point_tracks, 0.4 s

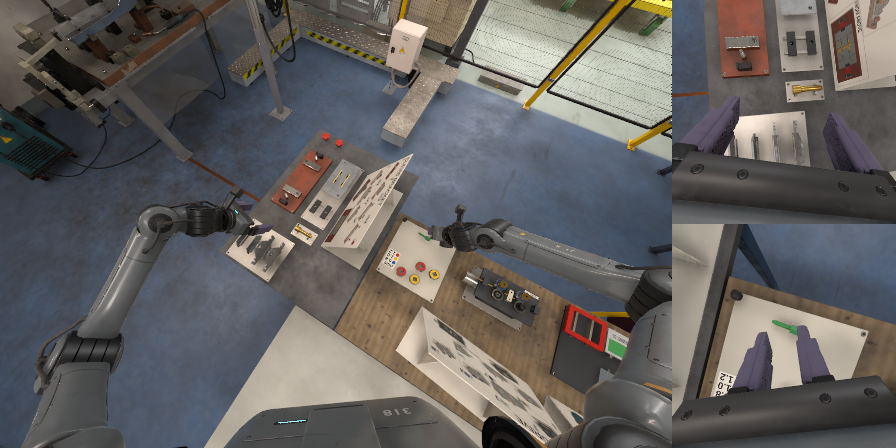R 382 29 860, 2 -5 100, 100 9 -2, 30. L -256 -23 741, 38 -7 92, 69 68 -23, 94. Camera 931, 0 -36 -93
0: (449.9, 233.7, 0.740)
1: (428.1, 230.0, 0.860)
2: (441.2, 231.1, 0.859)
10: (227.8, 218.0, 0.630)
11: (268.3, 228.0, 0.728)
12: (247.0, 204.7, 0.754)

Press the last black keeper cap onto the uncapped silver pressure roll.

0: (426.7, 221.1, 0.801)
1: (407.5, 219.2, 0.920)
2: (419.5, 218.2, 0.922)
10: (227.7, 218.0, 0.630)
11: (268.3, 228.0, 0.727)
12: (247.0, 204.8, 0.754)
